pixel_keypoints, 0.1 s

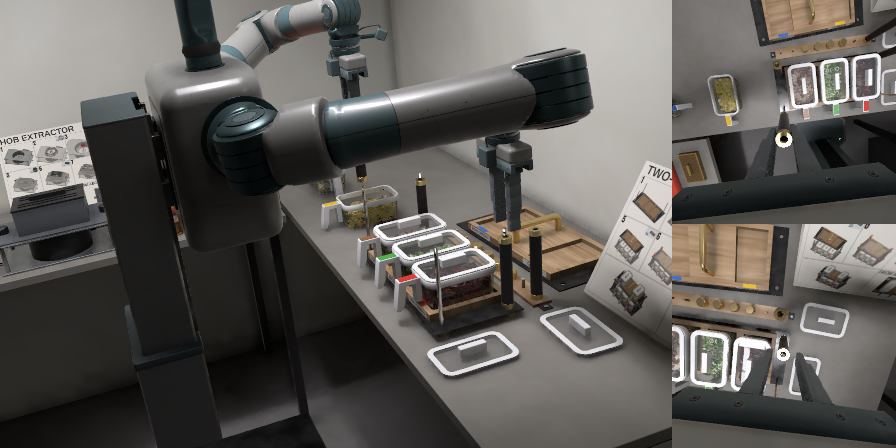R 335 -8 1464, 14 91 40, 32 34 -88, 42. L 43 -230 1729, 12 91 39, 32 34 -89, 26. Base. Camera 820, -12 -91 -39

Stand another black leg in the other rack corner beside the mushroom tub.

R680380505675459505691473505 L511274499519352506516349493 B500500500
